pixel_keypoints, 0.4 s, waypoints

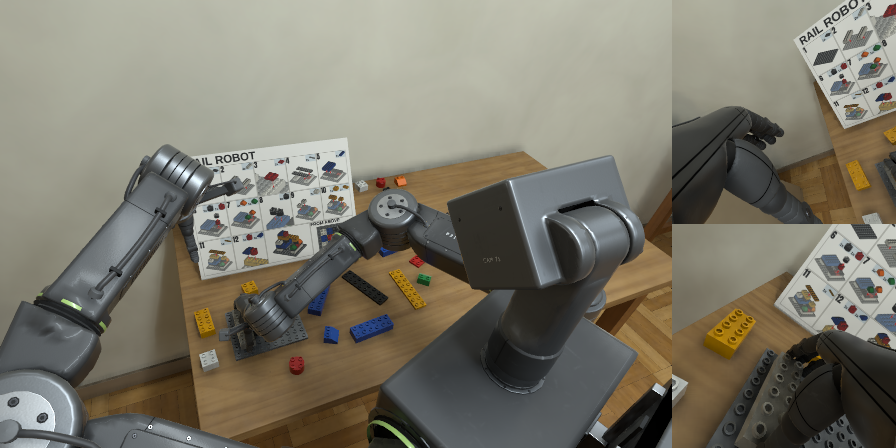R -203 224 913, -23 71 66, -35 -69 63, 81, tips 12 -18 99, 17 92 103, 3 91 104, -11 85 102, -24 85 87. L -257 26 688, -4 77 64, 65 51 -57, 81, tips 13 10 103, 18 -89 104, 3 -90 105, -11 -90 102, -24 -88 86. Base. Camera 789, 4 -76 -64

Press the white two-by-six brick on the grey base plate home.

R412597495t501495497i500509494m500510494r500516493l500510493 L329432499 B500500500
